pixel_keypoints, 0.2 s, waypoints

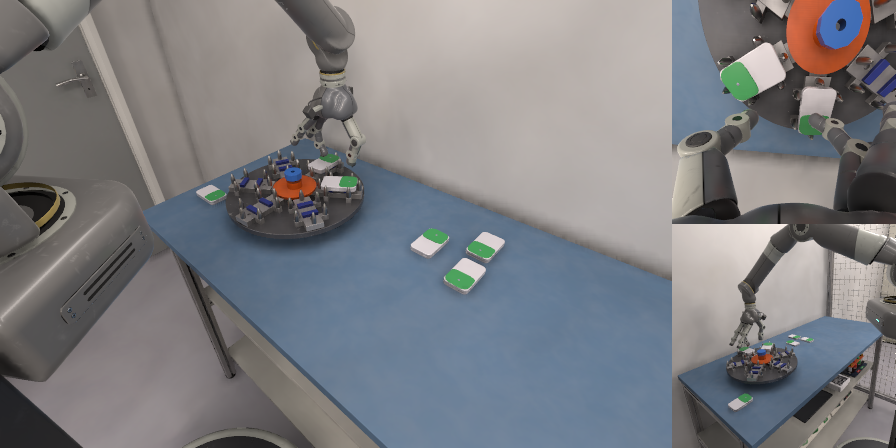R 2 -183 939, 5 79 61, -76 -37 54, 69, tips 0 -47 175, 30 124 157, 0 45 178, -30 125 157. Base. Camera 556, -5 -79 -61

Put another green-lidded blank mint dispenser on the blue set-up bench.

R483317537500391534473376535t500499500i500500500m500501500r500501500 B500500500
